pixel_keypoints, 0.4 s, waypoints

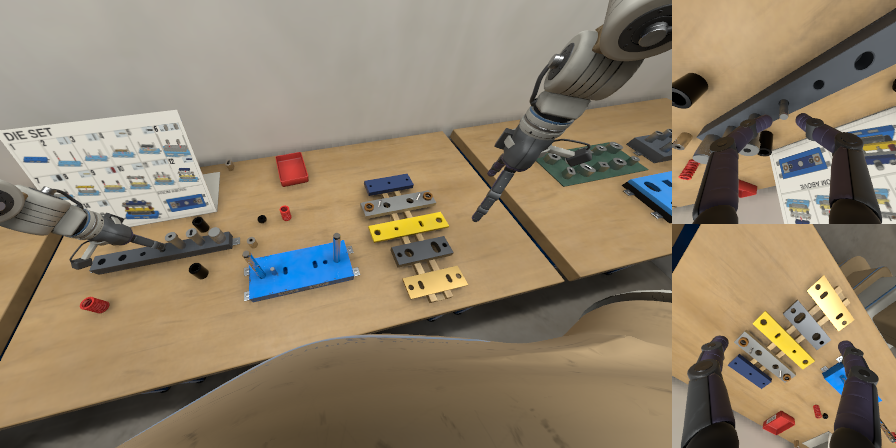R 322 -69 480, 0 55 83, -53 71 -47, 126, tips 0 -74 146, 0 74 147. L -488 52 598, 9 31 95, -95 -24 17, 27, tips 0 22 146, 0 -22 147. Base. Head -13 56. Camera 597, 0 -55 -83

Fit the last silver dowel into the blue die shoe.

R687380499655420499640485501t500500500i500500500 L276513524313528519328535520t500500500i500500500 B500500499
